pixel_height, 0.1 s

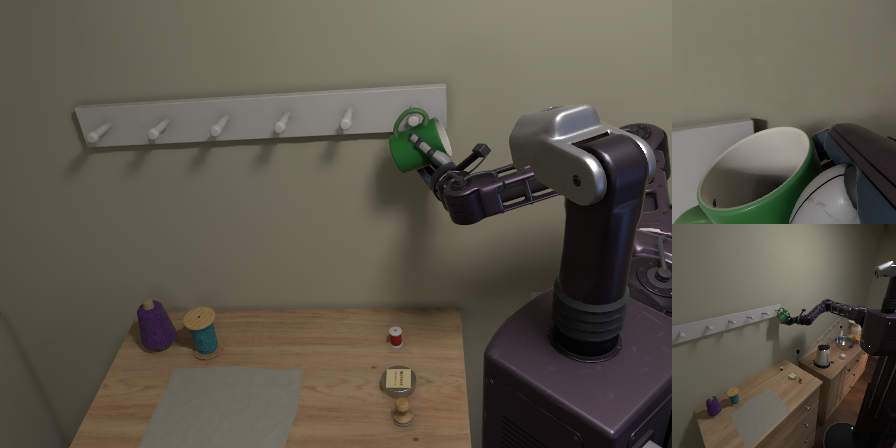R 100 582 1118, -55 -38 75, 38 69 62, 71, tips 13 -4 105, 17 80 105, 3 80 105, -11 79 102, -23 74 92. Camera 1059, -6 55 83, 99 11 0

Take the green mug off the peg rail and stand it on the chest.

R421147479501497501485t500544497i500481501m501479497r500492500l500500500
